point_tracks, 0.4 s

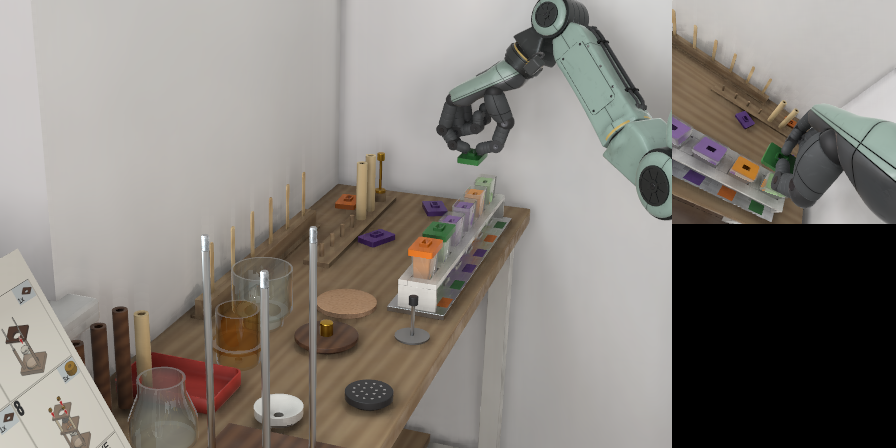R 225 -115 1851, -2 94 33, -91 -15 38, 2, tips 23 40 129, 25 68 130, 8 53 78, -14 51 70. Base. Camera 681, 1 -94 -35
0: (475.3, 81.8, 1.812)
1: (477.3, 154.1, 1.847)
2: (464.7, 152.5, 1.855)
3: (0.023, 0.040, 0.129)
4: (0.025, 0.068, 0.130)
5: (0.008, 0.053, 0.078)
6: (-0.014, 0.051, 0.070)
base: (0.000, 0.000, 0.000)

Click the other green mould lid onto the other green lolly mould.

0: (488.0, 87.7, 1.836)
1: (489.3, 159.0, 1.872)
2: (477.6, 157.5, 1.879)
3: (0.022, 0.043, 0.127)
4: (0.025, 0.065, 0.129)
